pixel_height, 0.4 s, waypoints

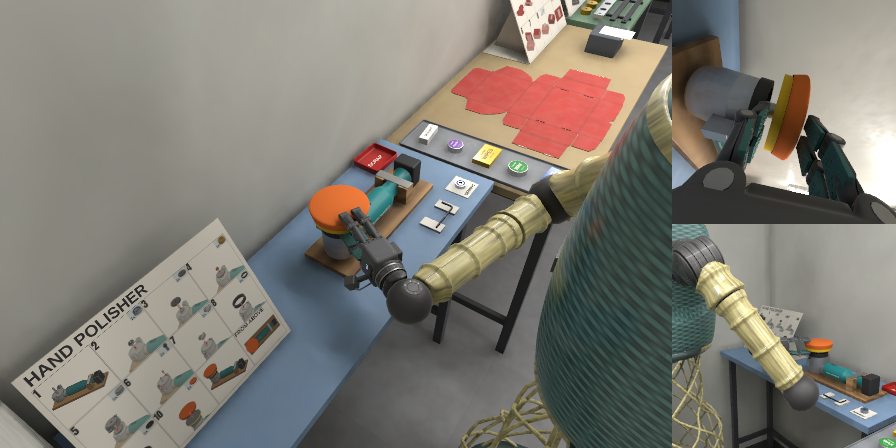R 5 778 771, -45 1 90, 0 -100 1, 48. Base. Camera 929, -3 71 71, 100 4 0

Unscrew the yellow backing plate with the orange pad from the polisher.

R348227152501518501500 B500500500
